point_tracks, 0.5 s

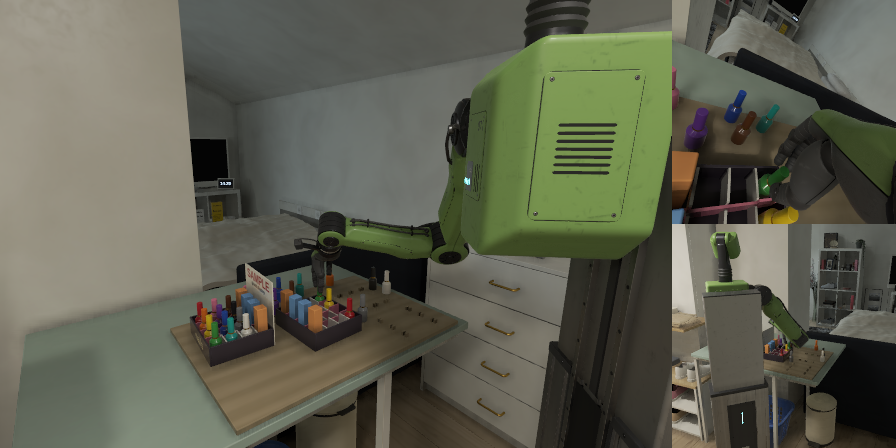R -46 173 1017, -3 96 26, -16 -27 95, 21, tips 15 29 124, 24 65 126, 6 65 125, -10 40 64. Base. Camera 1310, 0 -98 -22
0: (319.1, 243.9, 0.985)
1: (319.4, 287.6, 0.998)
2: (317.7, 281.3, 1.037)
3: (0.015, 0.029, 0.124)
4: (0.024, 0.065, 0.126)
5: (0.006, 0.065, 0.125)
6: (-0.010, 0.040, 0.064)
base: (0.000, 0.000, 0.000)

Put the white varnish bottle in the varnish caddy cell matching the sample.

0: (318.3, 233.7, 0.978)
1: (319.0, 278.4, 0.987)
2: (318.1, 270.9, 1.035)
3: (0.015, 0.024, 0.125)
4: (0.024, 0.070, 0.126)
5: (0.006, 0.070, 0.126)
6: (-0.010, 0.041, 0.066)
